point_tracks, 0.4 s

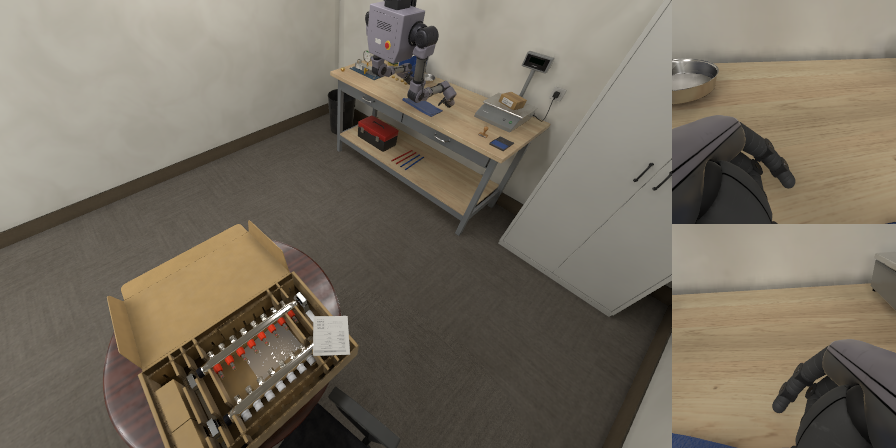R 833 -941 2324, -34 13 93, 89 -27 36, 25, tips 15 19 124, 23 73 126, 5 44 74, -11 40 66, -27 37 60. L 687 -1117 2507, 34 90 26, -76 43 -49, 25, tips 15 -19 124, 23 -74 126, 5 -44 74, -11 -40 66, -27 -38 59. Base. Camera 1338, 1 -66 -75
0: (452.1, 94.9, 2.212)
1: (439.1, 103.4, 2.316)
2: (443.5, 102.7, 2.332)
3: (0.015, 0.019, 0.124)
4: (0.023, 0.073, 0.126)
5: (0.005, 0.044, 0.074)
6: (-0.011, 0.040, 0.066)
7: (-0.027, 0.037, 0.060)
10: (412.5, 76.2, 2.475)
11: (414.6, 91.4, 2.496)
12: (417.9, 90.3, 2.518)
13: (0.015, -0.019, 0.124)
14: (0.023, -0.074, 0.126)
15: (0.005, -0.044, 0.074)
16: (-0.011, -0.040, 0.066)
17: (-0.027, -0.038, 0.059)
base: (0.000, 0.000, 0.000)

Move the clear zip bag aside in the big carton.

0: (452.1, 94.9, 2.212)
1: (439.1, 103.3, 2.316)
2: (443.5, 102.6, 2.332)
6: (-0.012, 0.040, 0.065)
10: (413.1, 73.2, 2.458)
11: (415.2, 88.6, 2.478)
12: (418.6, 87.5, 2.501)
13: (0.015, -0.018, 0.124)
17: (-0.027, -0.037, 0.059)
